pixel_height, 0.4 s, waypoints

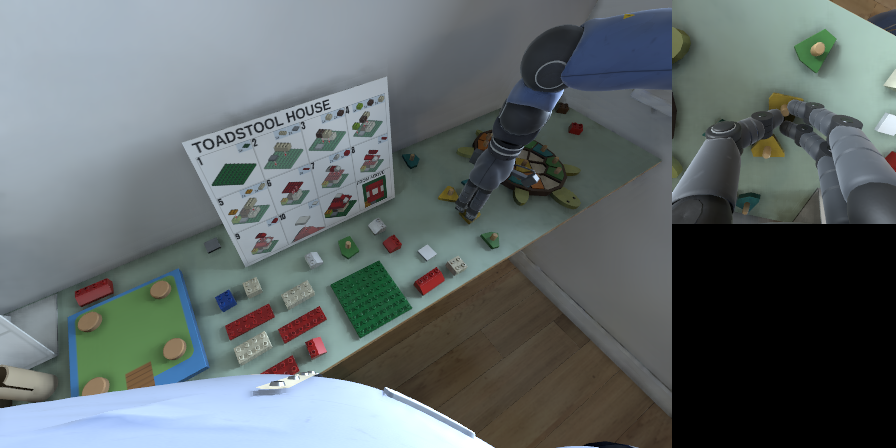R 335 579 461, 0 100 -1, -68 0 -73, 0, tips 0 -12 176, 15 14 178, -15 5 176. Base. Camera 611, 0 82 58, 100 0 0

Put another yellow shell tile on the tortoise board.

R477194073500510500500t500506498i500491497m500500500 B500500500
